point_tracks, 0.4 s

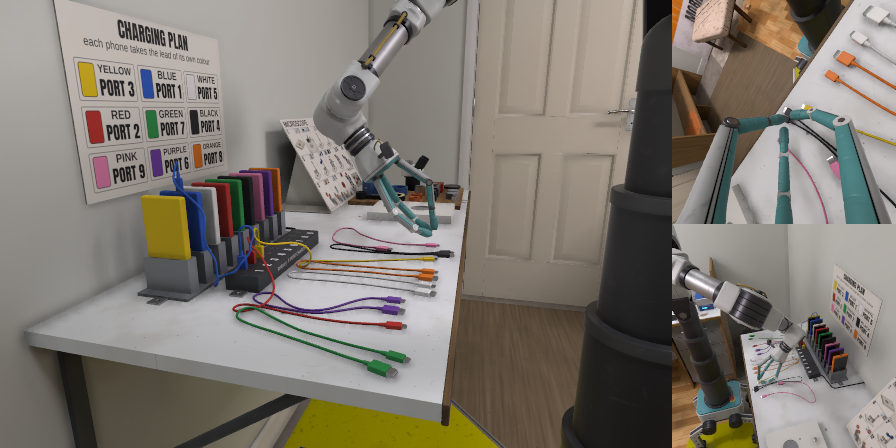R 187 5 867, 65 76 3, -73 60 33, 13, tips 0 -4 199, 15 9 200, -15 9 199. Base. Camera 286, -2 -97 -25
0: (390.8, 179.3, 0.863)
1: (436.5, 220.7, 0.861)
2: (423.1, 230.8, 0.872)
3: (0.000, -0.004, 0.199)
4: (0.015, 0.009, 0.200)
5: (-0.015, 0.009, 0.199)
base: (0.000, 0.000, 0.000)

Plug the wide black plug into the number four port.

0: (401.5, 192.0, 0.867)
1: (448.2, 232.2, 0.863)
2: (434.9, 242.3, 0.875)
